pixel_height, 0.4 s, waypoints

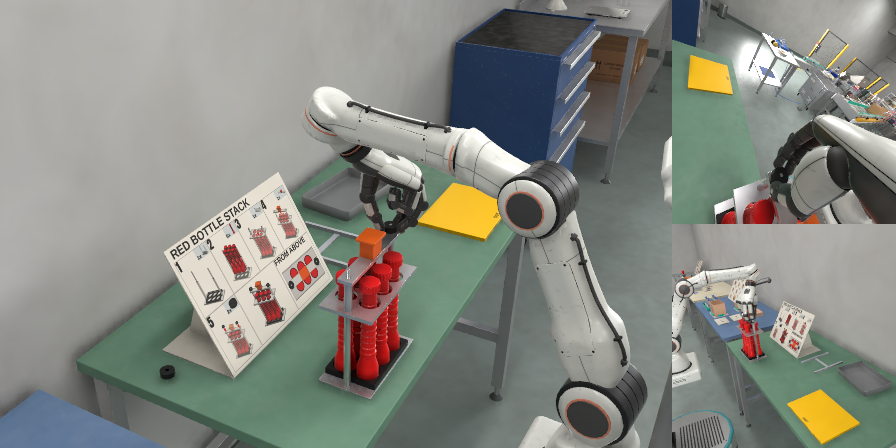R 108 758 1342, 0 100 0, 96 0 28, 20, tips 22 46 176, 34 87 177, 9 88 177, -15 61 79, -31 59 73. Base. Camera 1052, 0 49 87, 100 0 0

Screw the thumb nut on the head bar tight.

R389221296500493500501t500498500i500501500m500501500r500501499l501500500 B500500500
